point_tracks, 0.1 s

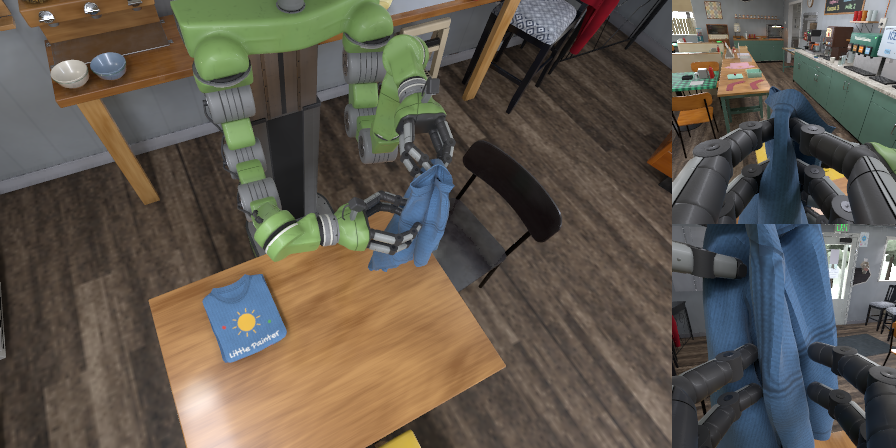R 141 -9 759, 96 -12 25, 23 84 -49, 38, tips 18 -27 147, 18 27 147, -18 27 147, -18 -27 147. L 174 -98 699, 13 95 -29, -99 10 -13, 0, tips 19 8 148, 18 -8 148, -18 -8 148, -18 8 148. Base. Camera 1205, 6 -50 -86
0: (348.7, 226.1, 0.729)
1: (401.7, 206.7, 0.773)
2: (411.2, 231.1, 0.745)
3: (0.018, -0.027, 0.147)
4: (0.018, 0.027, 0.147)
5: (-0.018, 0.027, 0.147)
6: (-0.018, -0.027, 0.147)
10: (417.5, 112.3, 0.734)
11: (425.1, 169.6, 0.698)
12: (435.6, 168.7, 0.701)
13: (0.019, 0.008, 0.148)
14: (0.018, -0.008, 0.148)
15: (-0.018, -0.008, 0.148)
16: (-0.018, 0.008, 0.148)
base: (0.000, 0.000, 0.000)

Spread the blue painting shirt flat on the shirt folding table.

0: (348.2, 224.9, 0.730)
1: (400.8, 204.4, 0.776)
2: (411.2, 231.0, 0.744)
3: (0.018, -0.029, 0.147)
4: (0.018, 0.031, 0.146)
5: (-0.018, 0.031, 0.146)
6: (-0.018, -0.029, 0.147)
10: (417.4, 112.2, 0.734)
11: (425.1, 169.4, 0.698)
12: (435.6, 168.5, 0.700)
13: (0.018, -0.023, 0.129)
14: (0.018, 0.033, 0.119)
15: (-0.018, 0.033, 0.119)
16: (-0.018, -0.034, 0.119)
